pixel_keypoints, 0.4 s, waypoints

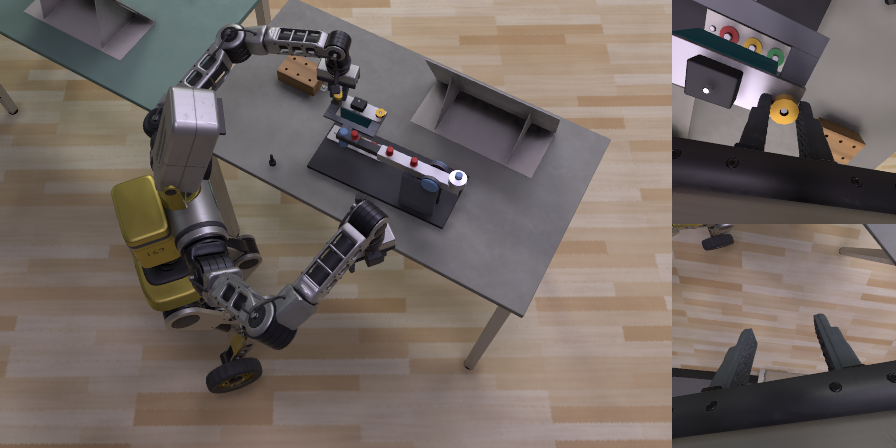R 66 83 1515, 1 44 90, 93 -33 15, 59. L 8 -372 1958, 1 44 90, -95 -28 15, 26. Base. Camera 1826, -1 -44 -90

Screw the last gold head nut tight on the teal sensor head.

R530521500 L501266500500303500502311499 B500500500
